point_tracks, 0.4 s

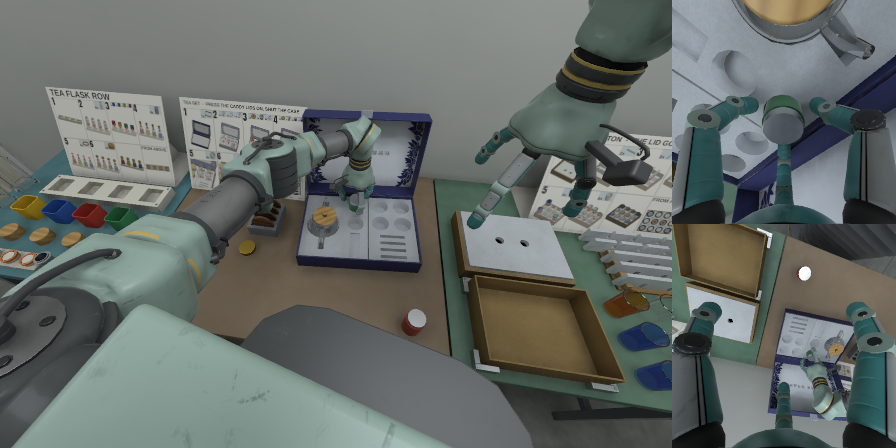R 252 -46 385, 0 61 79, -93 -30 23, 142, tips 0 -82 147, 71 41 147, -71 41 147. L 64 -73 837, 0 60 80, -93 -30 22, 66, tips 0 41 146, 35 -20 146, -36 -20 147. Base. Head 22 52. Camera 690, 0 -61 -80
0: (565.0, 114.7, 0.290)
1: (571.0, 207.2, 0.366)
2: (451.0, 177.3, 0.403)
3: (0.000, -0.082, 0.147)
4: (0.071, 0.041, 0.147)
5: (-0.071, 0.041, 0.147)
10: (357.9, 171.3, 0.742)
11: (342.6, 196.4, 0.847)
12: (368.3, 203.8, 0.828)
13: (0.000, 0.041, 0.146)
14: (0.035, -0.020, 0.146)
15: (-0.036, -0.020, 0.147)
base: (0.000, 0.000, 0.000)
head: (0.380, 0.915)

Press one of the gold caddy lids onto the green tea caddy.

0: (564.8, 114.6, 0.290)
1: (571.0, 207.1, 0.367)
2: (450.9, 177.3, 0.403)
10: (355.2, 153.1, 0.688)
11: (339.3, 182.2, 0.794)
12: (366.6, 189.9, 0.774)
14: (0.036, -0.021, 0.146)
head: (0.382, 0.914)
